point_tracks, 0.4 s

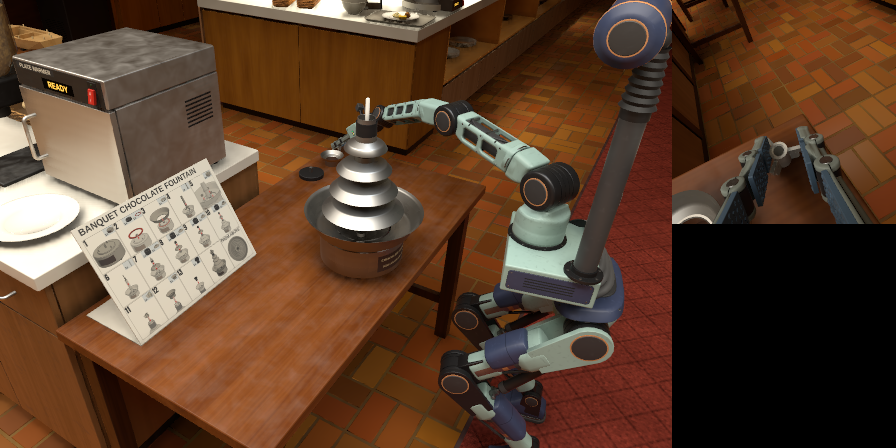R 14 -311 2116, -54 21 81, 73 -37 58, 31. Base. Camera 923, 1 -84 -54
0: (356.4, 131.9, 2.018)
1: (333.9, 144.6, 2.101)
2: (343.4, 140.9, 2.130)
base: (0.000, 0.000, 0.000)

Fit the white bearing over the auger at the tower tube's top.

0: (356.5, 130.0, 2.014)
1: (335.0, 142.4, 2.100)
2: (342.3, 139.6, 2.123)
